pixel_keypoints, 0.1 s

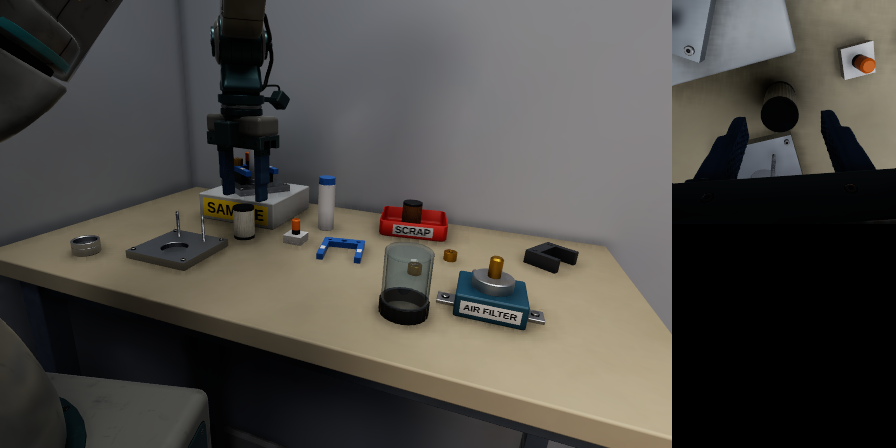R -151 -56 661, -4 95 32, 86 19 -47, 60. Camera 1109, 4 -95 -32

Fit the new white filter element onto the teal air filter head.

R405343505
